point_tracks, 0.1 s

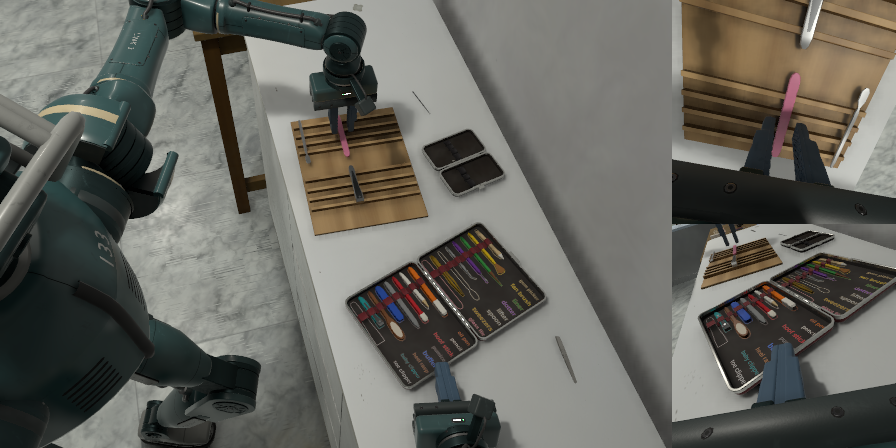R 159 221 961, -5 -57 82, 100 -4 3, 0. L 12 -184 1193, -1 53 85, -98 17 -12, 20. Base. Camera 1747, 1 -53 -85
0: (457.9, 439.2, 0.862)
1: (434.8, 371.7, 0.960)
2: (448.2, 371.0, 0.961)
10: (342.5, 76.8, 1.092)
11: (330.7, 125.4, 1.191)
12: (351.7, 122.1, 1.196)
base: (0.000, 0.000, 0.000)

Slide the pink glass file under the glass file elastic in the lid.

0: (457.3, 439.6, 0.865)
1: (434.1, 372.8, 0.964)
2: (447.5, 372.1, 0.964)
10: (343.0, 78.6, 1.093)
11: (331.0, 126.9, 1.193)
12: (352.1, 123.6, 1.197)
